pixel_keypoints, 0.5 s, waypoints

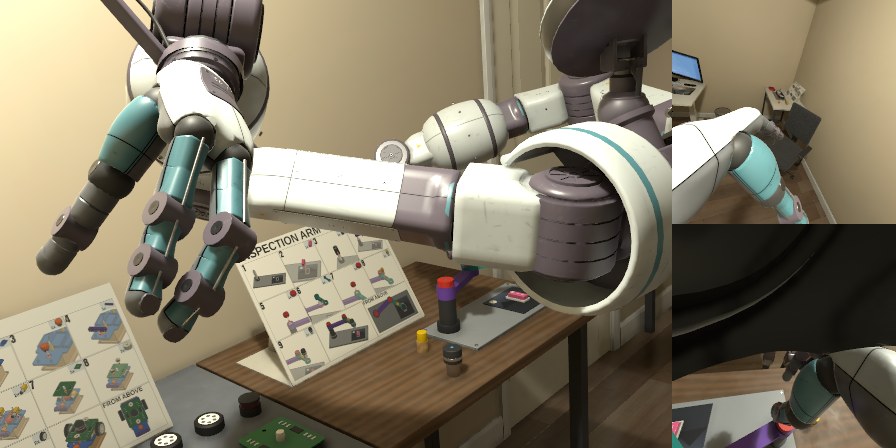R 263 69 1622, 39 86 33, 27 24 -93, 24, tips 21 27 153, 22 89 155, 9 54 93. L -142 29 457, -46 85 -26, -67 -13 73, 119, tips 21 14 152, 30 -130 154, 6 -130 154. Base. Camera 720, -10 -96 -27

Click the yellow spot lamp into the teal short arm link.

R597510449603570465621575473t500500500i500500500m500500500 L367332501t500500500i500500500m500500500 B500500500
